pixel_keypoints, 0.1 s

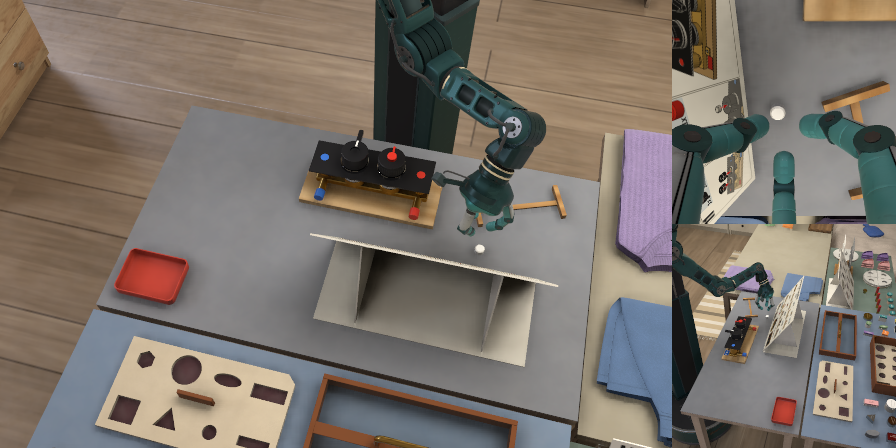R 285 -2 1431, 3 53 85, 71 -61 35, 29, tips 0 -23 152, 20 12 152, -20 11 152. Base. Camera 1321, -3 -52 -85

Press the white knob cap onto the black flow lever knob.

R653466516635527515652503515t500500500i500500500m500500500 B500500500
